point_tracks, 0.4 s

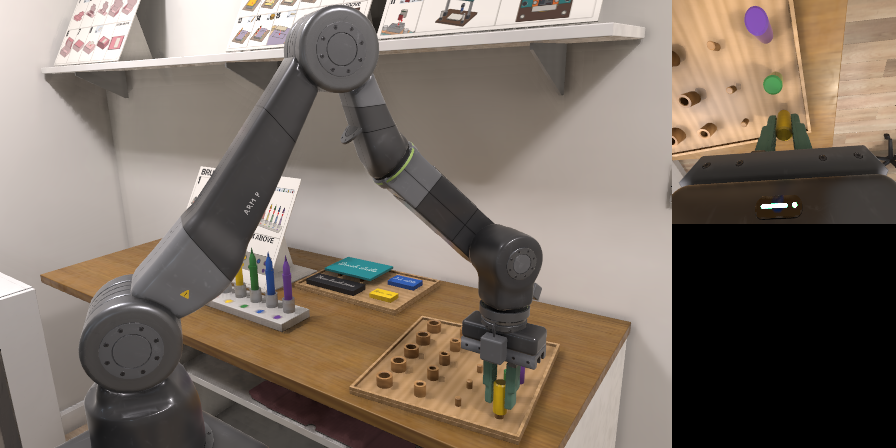R 248 260 832, 4 96 27, 78 14 -61, 20. Base. Camera 529, -4 -96 -27
0: (502.7, 322.5, 0.800)
1: (486.9, 390.9, 0.844)
2: (512.3, 399.5, 0.820)
base: (0.000, 0.000, 0.000)

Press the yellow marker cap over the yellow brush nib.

0: (500.7, 285.2, 0.787)
1: (491.0, 358.5, 0.825)
2: (503.9, 362.4, 0.813)
